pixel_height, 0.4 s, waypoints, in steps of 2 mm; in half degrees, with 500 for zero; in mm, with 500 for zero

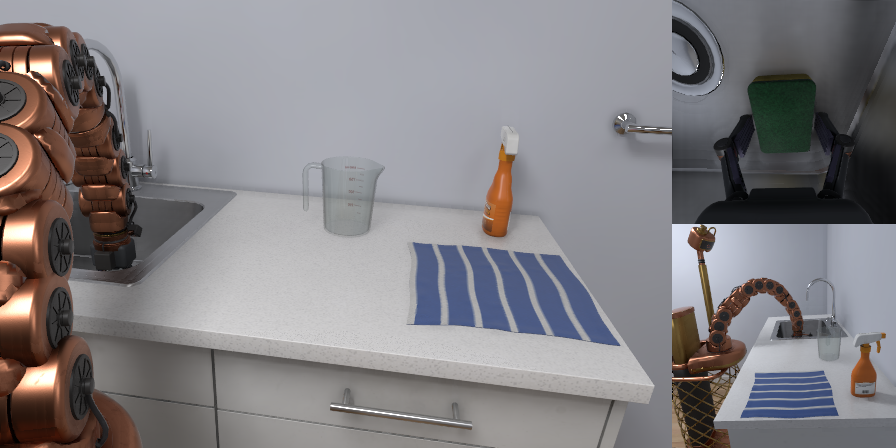R -434 550 903, 0 100 0, 100 0 -6, 77. Camera 1313, 2 37 93, 100 -4 0

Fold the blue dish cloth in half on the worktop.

R119298381500500500505
